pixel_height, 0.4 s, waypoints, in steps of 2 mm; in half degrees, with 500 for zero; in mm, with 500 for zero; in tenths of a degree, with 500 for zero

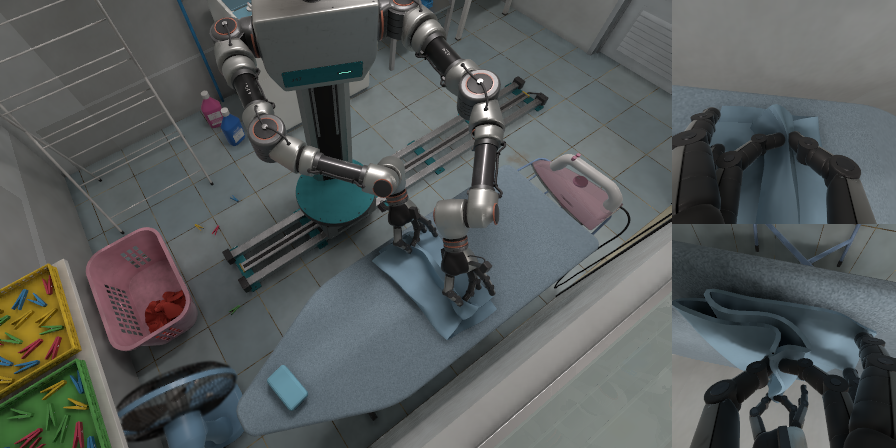R 157 989 456, 29 77 -56, 72 21 66, 0, tips 0 -16 144, 23 84 142, 0 1 139, -23 78 145. L 269 961 285, 17 71 -68, -86 -23 -45, 1, tips 0 12 143, 23 -78 145, 0 -6 141, -23 -78 145. Base. Camera 1913, -6 88 47, 100 7 0

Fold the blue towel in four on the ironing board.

R412247468498501501500t500529484i500495502m500473483r500501500 L463302476500500500499t500473485i500500499m500531480r500500500 B500500500
